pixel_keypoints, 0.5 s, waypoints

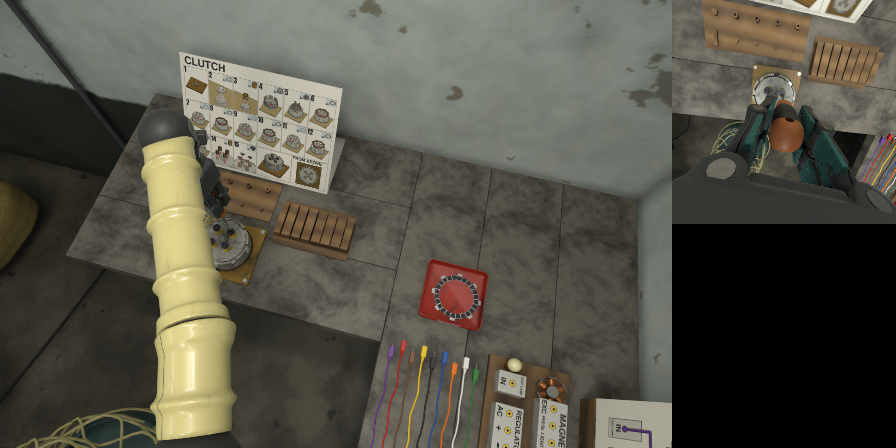R -257 -49 896, 4 39 92, 91 36 -19, 31. Base. Camera 1071, 0 -40 -91

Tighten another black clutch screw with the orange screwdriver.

R357420509373460505380469510 B500500500
